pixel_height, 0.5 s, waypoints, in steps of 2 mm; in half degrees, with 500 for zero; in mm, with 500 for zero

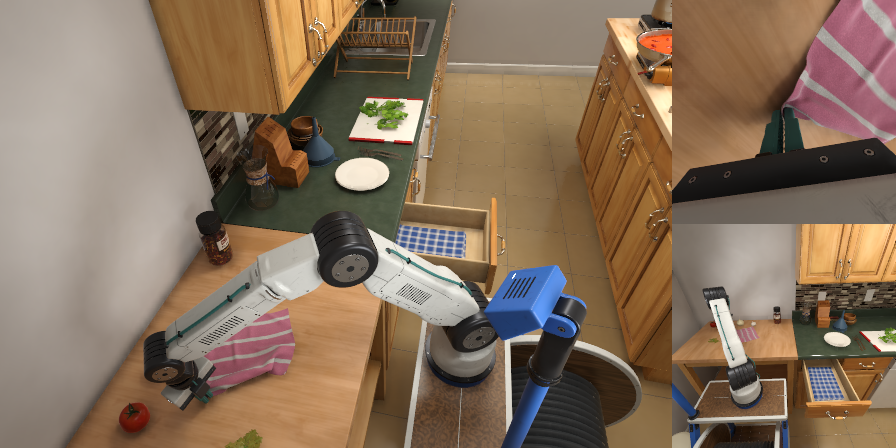R -395 988 522, 8 99 13, 54 -15 83, 4. Camera 1924, -5 66 75, 100 8 0

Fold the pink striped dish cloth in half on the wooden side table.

R198401466486500509521
